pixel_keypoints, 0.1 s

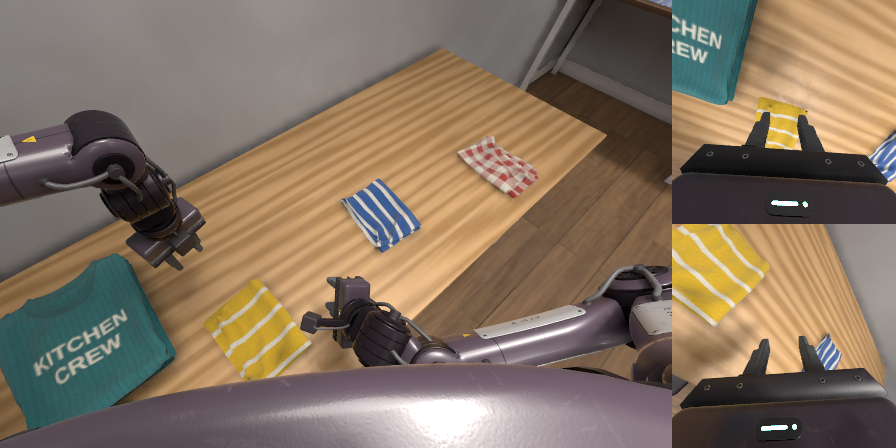R -7 140 628, -34 -11 93, 6 -99 -10, 41. L -291 60 609, -9 50 86, 57 -69 45, 39. Base. Head -6 57. Camera 1593, 0 -54 -84

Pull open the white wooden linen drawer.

R532635512506619511505576503 L327490497362520498339553498 B500500500
